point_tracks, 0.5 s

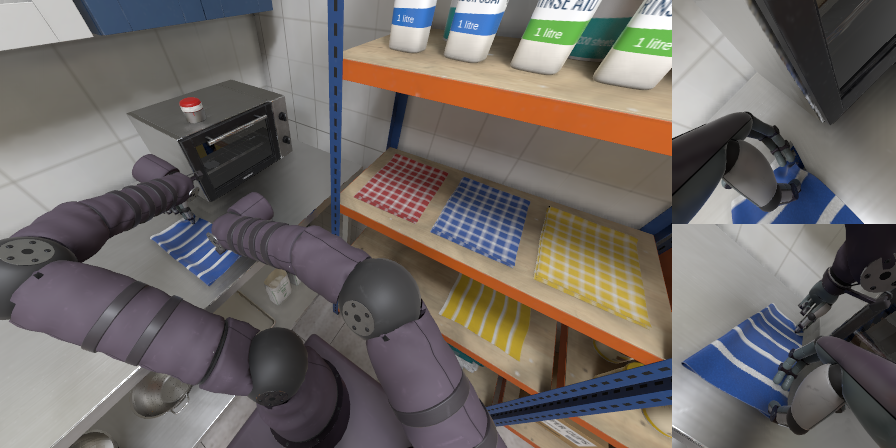R -308 74 738, -9 63 77, -84 -47 28, 23, tips 15 25 139, 24 63 141, 6 62 141, -9 32 70, -22 32 63. L -500 -22 827, 8 73 68, 69 45 -56, 24, tips 15 -22 140, 23 -60 140, 6 -62 140, -9 -32 70, -22 -32 62. Camera 1000, 0 -68 -73
0: (223.7, 222.2, 0.645)
1: (239.1, 250.6, 0.732)
2: (229.1, 243.7, 0.744)
3: (0.015, 0.025, 0.139)
4: (0.024, 0.063, 0.141)
5: (0.006, 0.062, 0.141)
6: (-0.009, 0.032, 0.070)
7: (-0.022, 0.032, 0.063)
10: (169.9, 187.5, 0.745)
11: (191.1, 219.4, 0.814)
12: (186.5, 213.8, 0.839)
13: (0.015, -0.022, 0.140)
14: (0.023, -0.060, 0.140)
15: (0.006, -0.062, 0.140)
16: (-0.009, -0.032, 0.070)
17: (-0.022, -0.032, 0.062)

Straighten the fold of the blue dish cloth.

0: (224.3, 222.5, 0.645)
1: (240.6, 251.6, 0.730)
2: (228.8, 243.5, 0.745)
3: (0.015, 0.018, 0.141)
5: (0.006, 0.063, 0.141)
6: (-0.009, 0.032, 0.071)
10: (169.6, 187.2, 0.746)
11: (191.0, 219.5, 0.814)
12: (186.0, 213.4, 0.841)
13: (0.015, -0.021, 0.140)
14: (0.025, -0.067, 0.142)
15: (0.006, -0.063, 0.141)
17: (-0.022, -0.032, 0.061)
